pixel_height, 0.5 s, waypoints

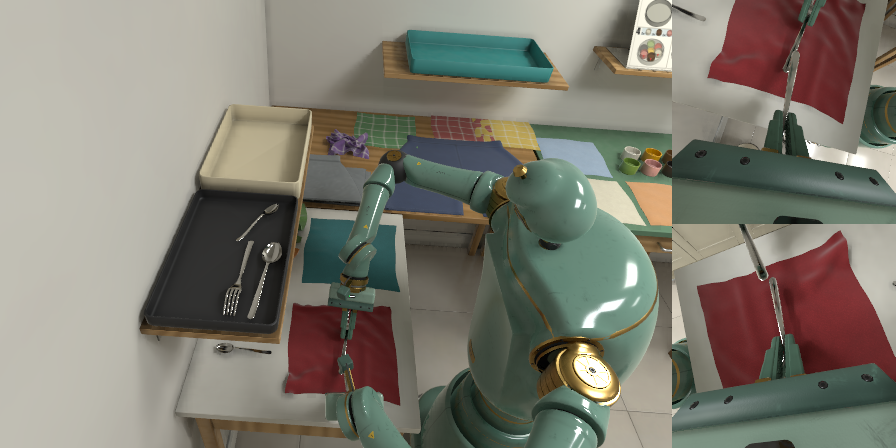R 80 985 666, -8 85 -52, -99 0 14, 6. L 79 955 475, -3 85 53, 100 1 5, 6. Base. Camera 1028, 4 68 73, 100 -5 0

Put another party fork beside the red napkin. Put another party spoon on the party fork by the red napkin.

R349334040500495500499 L351400073500507499499 B500500500
